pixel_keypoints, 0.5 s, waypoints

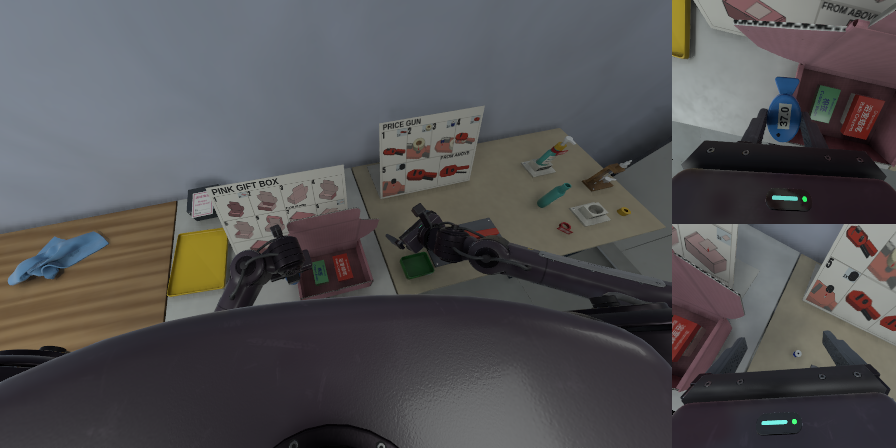R 213 2 705, -24 -21 95, 75 -66 4, 110. L -133 145 674, -13 38 92, 93 -27 24, 47. Base. Camera 797, 0 -48 -88

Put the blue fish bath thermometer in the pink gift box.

R590514500551520500581479500 L482548543492558531474565545
